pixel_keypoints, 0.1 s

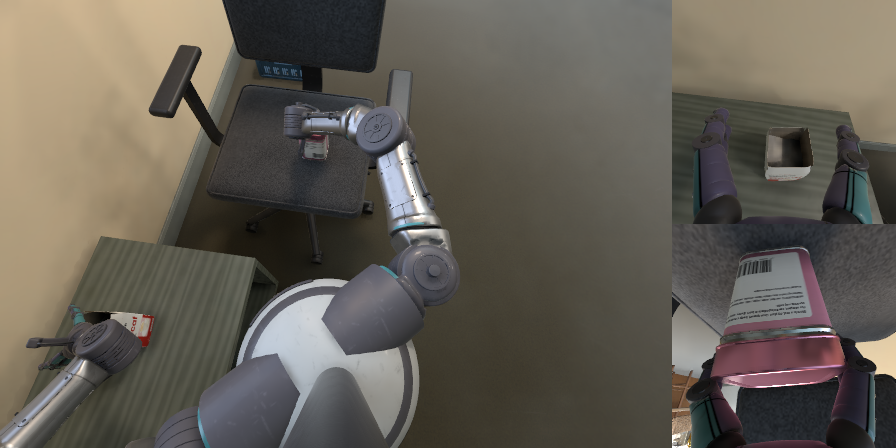R -67 -255 807, 9 -22 97, -99 -15 6, 80, tips 0 -51 94, 8 40 98, -8 41 98. L -494 202 532, -88 9 47, 10 -93 36, 83, tips 0 50 96, 8 -49 97, -8 -49 97. Camera 813, 0 -36 -93

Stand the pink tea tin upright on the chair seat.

R466354505490364505460358504t500520505i500486502m500470500 L259676500
